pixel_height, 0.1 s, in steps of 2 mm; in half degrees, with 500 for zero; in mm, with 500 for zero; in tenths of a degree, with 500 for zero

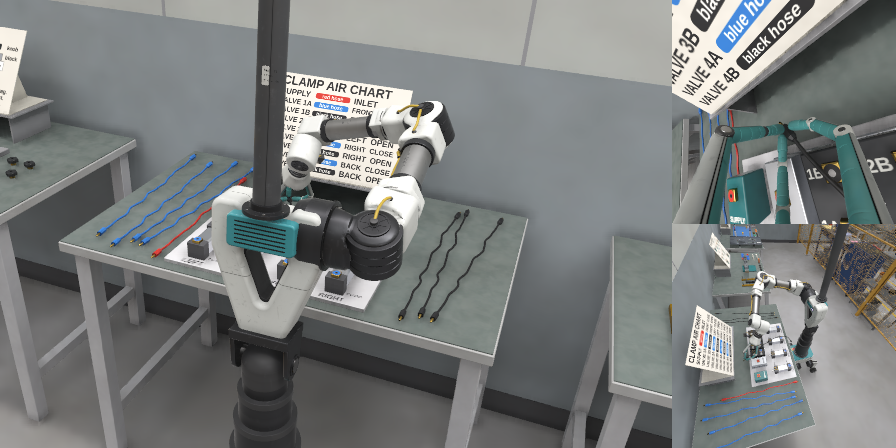R -96 889 1762, -16 75 64, 18 66 -73, 9, tips 0 -6 196, 13 7 198, -12 4 197. Base. Camera 1803, 2 48 87, 100 -5 0

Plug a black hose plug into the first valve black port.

R288196457500500500503t500497500i500501500m499501500
